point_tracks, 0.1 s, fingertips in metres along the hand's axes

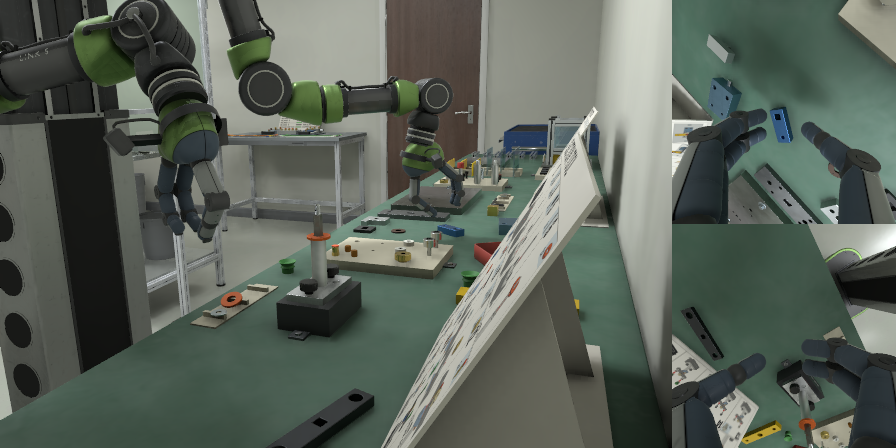R -160 15 627, 3 97 23, -61 -16 78, 35, tips 0 -27 130, 12 25 130, -12 25 131. L 235 -42 1193, 44 85 28, -88 47 -5, 38, tips 0 28 146, 12 -27 147, -12 -27 147. Base. Camera 313, -3 -97 -23
0: (186.0, 130.2, 0.600)
1: (205.6, 240.2, 0.606)
2: (186.3, 231.6, 0.648)
3 thumb: (0.000, -0.027, 0.130)
4 index: (0.012, 0.025, 0.130)
5 middle: (-0.012, 0.025, 0.131)
10: (420.2, 155.0, 1.160)
11: (430.7, 209.8, 1.192)
12: (453.6, 197.4, 1.194)
13 thumb: (0.000, 0.028, 0.146)
14 index: (0.012, -0.027, 0.147)
15 middle: (-0.012, -0.027, 0.147)
base: (0.000, 0.000, 0.000)

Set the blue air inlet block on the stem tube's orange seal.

0: (186.3, 130.2, 0.600)
1: (205.9, 240.2, 0.606)
2: (186.5, 231.6, 0.649)
4 index: (0.012, 0.024, 0.130)
5 middle: (-0.012, 0.025, 0.130)
10: (434.4, 161.4, 1.201)
11: (437.8, 216.1, 1.226)
12: (456.5, 206.0, 1.249)
14 index: (0.012, -0.027, 0.146)
